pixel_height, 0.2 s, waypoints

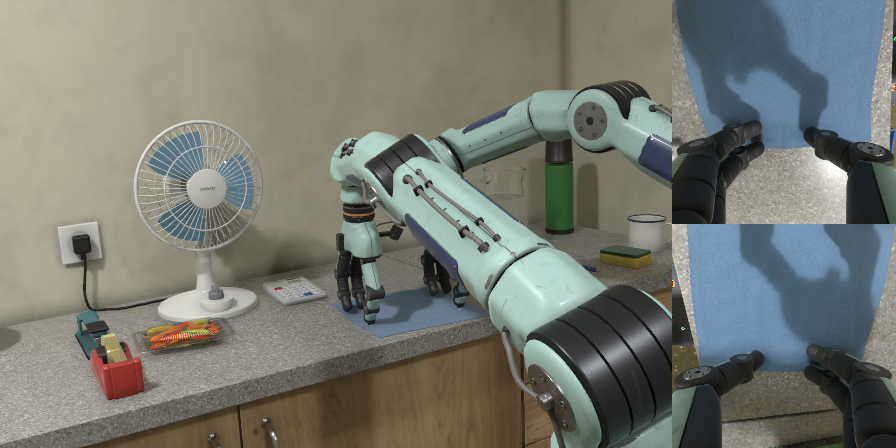R 201 432 1423, -3 100 7, -36 -8 93, 53, tips 0 -37 176, 15 38 178, -15 38 178. L 21 432 1356, -3 100 8, 35 8 -93, 52, tips 0 37 176, 15 -38 178, -15 -38 178. Camera 457, -1 19 98, 100 7 0

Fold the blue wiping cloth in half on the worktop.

R451294018495500498505t500495501 L363310019495500498505t500505501i500500500m500500500
